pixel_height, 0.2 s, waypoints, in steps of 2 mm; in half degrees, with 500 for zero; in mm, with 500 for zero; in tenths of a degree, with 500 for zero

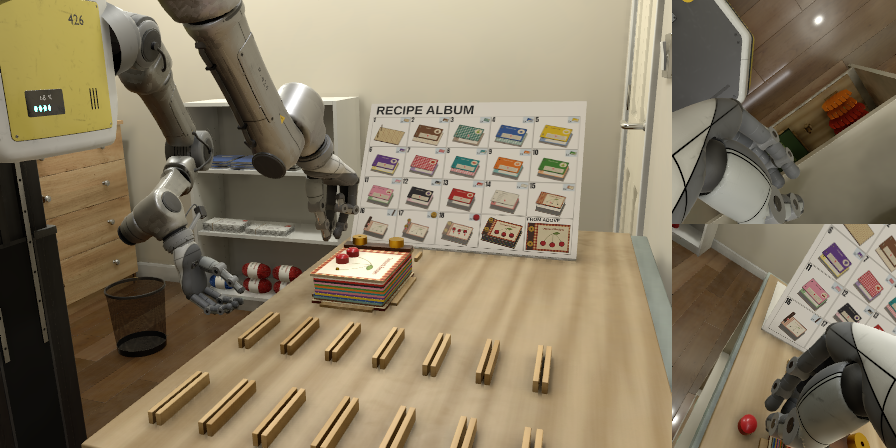R -20 273 1010, 0 100 0, 54 0 84, 1, tips 17 40 134, 25 56 135, 7 58 134, -11 44 66. L -220 446 1173, 87 34 -35, 32 -94 -12, 14, tips 16 -36 134, 25 -66 136, 6 -66 135, -11 -67 131. Base. Camera 1198, -1 25 97, 100 4 0

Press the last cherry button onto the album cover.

R328235458500492500499t500500501i499499500m500500501r500499505 L235294376500499500501t499501500m500501500 B500499500
